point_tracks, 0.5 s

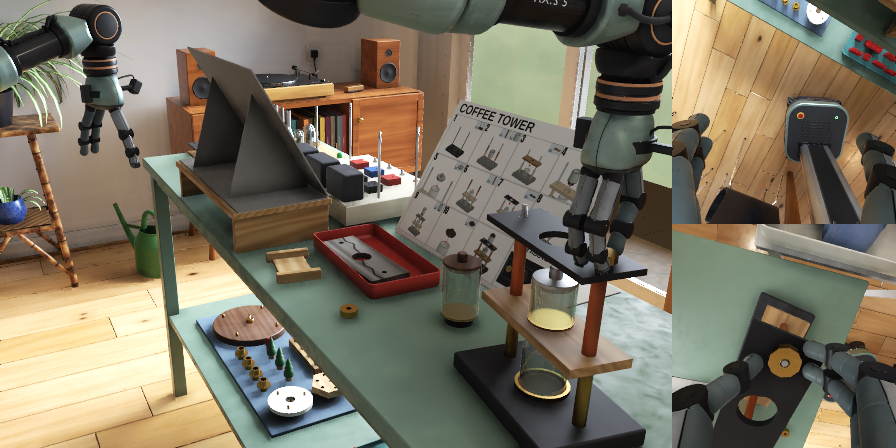R 282 26 718, 0 94 35, -73 24 -64, 35, tips 0 -28 145, 12 25 147, -12 24 147. L -425 -133 1290, 0 93 36, 77 23 -60, 126, tips 0 75 145, 12 -74 147, -12 -74 147. Base. Camera 525, 0 -93 -36
0: (620.1, 135.3, 0.676)
1: (615.5, 240.6, 0.736)
2: (590.1, 254.5, 0.701)
3: (0.000, -0.028, 0.145)
4: (0.012, 0.025, 0.147)
5: (-0.012, 0.024, 0.147)
10: (102.1, 88.4, 1.247)
11: (132.8, 158.9, 1.246)
12: (88.3, 146.2, 1.333)
13: (0.000, 0.075, 0.145)
14: (0.012, -0.074, 0.147)
15: (-0.012, -0.074, 0.147)
base: (0.000, 0.000, 0.000)

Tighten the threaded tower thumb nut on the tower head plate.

0: (619.7, 135.7, 0.676)
1: (608.1, 238.2, 0.743)
2: (596.8, 257.9, 0.693)
3: (0.000, -0.030, 0.145)
4: (0.012, 0.029, 0.147)
5: (-0.012, 0.029, 0.147)
10: (102.0, 88.4, 1.247)
11: (132.8, 158.8, 1.246)
12: (88.3, 146.2, 1.333)
